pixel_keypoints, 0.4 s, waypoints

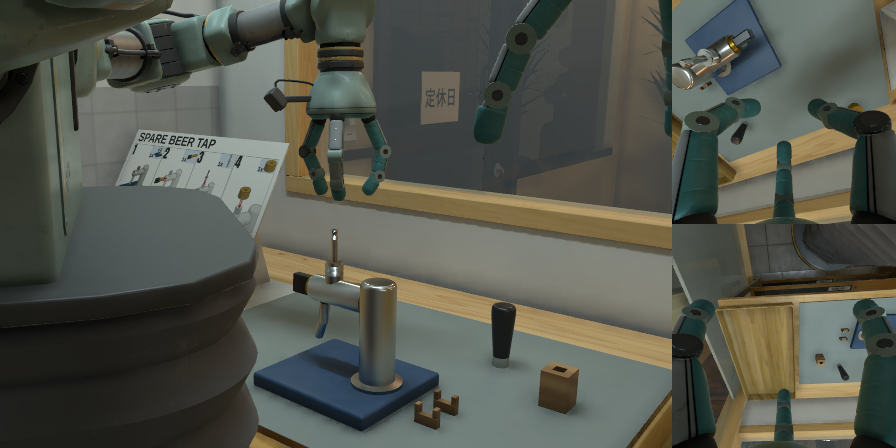R 173 -57 399, -1 98 21, -29 -21 93, 142, tips 0 -82 147, 71 41 147, -71 41 147. L 9 -50 916, 2 99 16, -78 -8 62, 56, tips 0 36 146, 31 -18 147, -31 -18 147. Base. Camera 379, 1 -98 -21

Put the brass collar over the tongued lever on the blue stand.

R818088499 L511375652487488639537492668t500500500i500500500m499500500 B500500500
